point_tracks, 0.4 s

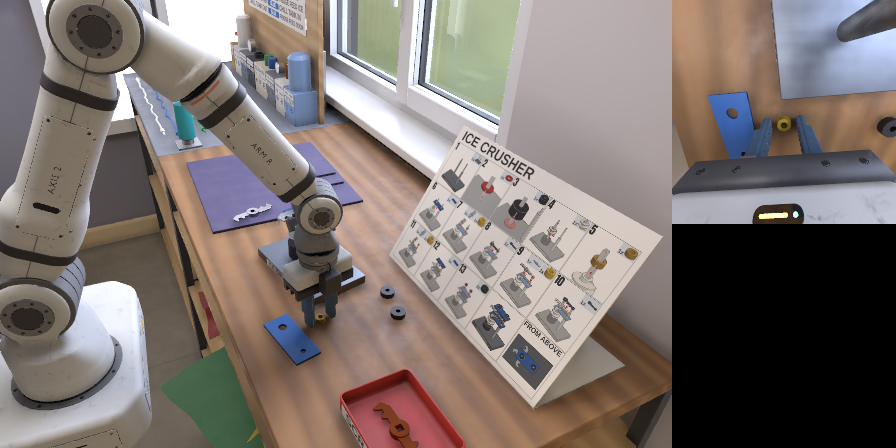R -28 160 911, 1 84 54, 82 -32 48, 33. Camera 643, 0 -84 -54
0: (317.2, 259.0, 0.846)
1: (306.5, 319.7, 0.898)
2: (331.6, 307.6, 0.924)

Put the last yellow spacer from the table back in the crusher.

0: (317.3, 258.8, 0.846)
1: (314.6, 315.6, 0.906)
2: (324.1, 311.0, 0.916)
